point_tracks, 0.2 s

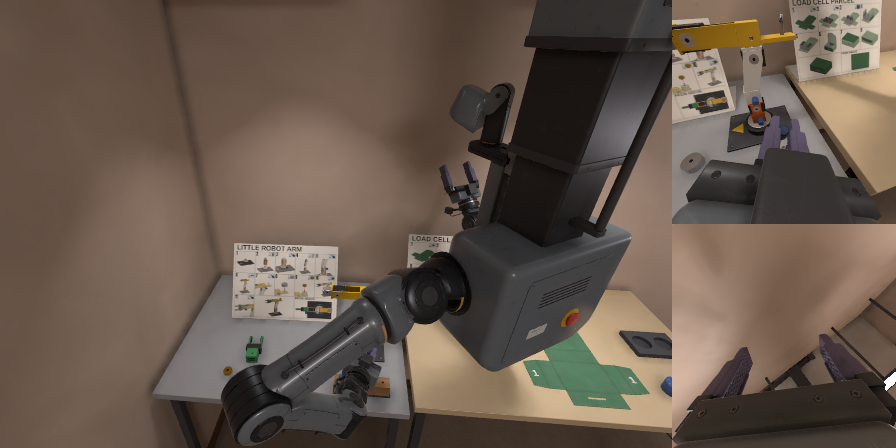R 418 -198 1187, -26 -95 18, -92 19 -35, 94. L 102 389 1032, 32 -19 93, 89 38 -23, 14. Base. Camera 1017, 1 -87 -50
0: (465.7, 198.5, 1.166)
1: (467.0, 164.3, 1.207)
2: (441.2, 168.6, 1.167)
10: (358.4, 374.5, 0.921)
11: (373.8, 353.4, 1.028)
12: (363.5, 348.1, 1.036)
base: (0.000, 0.000, 0.000)

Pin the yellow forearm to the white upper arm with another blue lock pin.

0: (465.8, 198.5, 1.166)
1: (467.1, 164.4, 1.207)
2: (441.3, 168.6, 1.167)
10: (351.1, 370.6, 0.933)
11: (370.4, 346.3, 1.031)
12: (365.1, 342.1, 1.036)
